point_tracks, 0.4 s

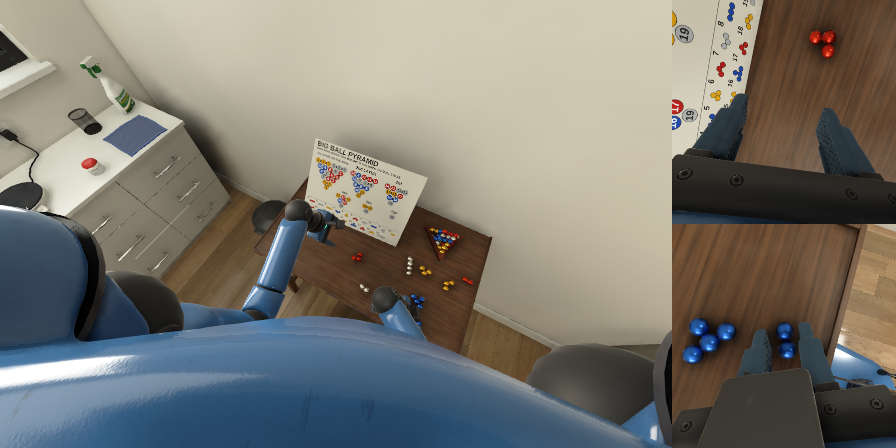R 269 329 820, 59 53 62, -7 79 -61, 30. L -5 33 872, 44 29 85, -36 92 -13, 68. Base. Head 9 62. Camera 903, 0 -47 -88
0: (400.0, 310.2, 0.746)
1: (414.2, 313.7, 0.835)
2: (416.2, 329.0, 0.805)
10: (316.5, 222.5, 0.771)
11: (329.2, 243.9, 0.867)
12: (338.0, 220.9, 0.878)
base: (0.000, 0.000, 0.000)
head: (0.150, 1.078)

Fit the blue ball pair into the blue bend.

0: (400.0, 310.2, 0.746)
1: (414.8, 318.1, 0.826)
2: (415.6, 324.3, 0.814)
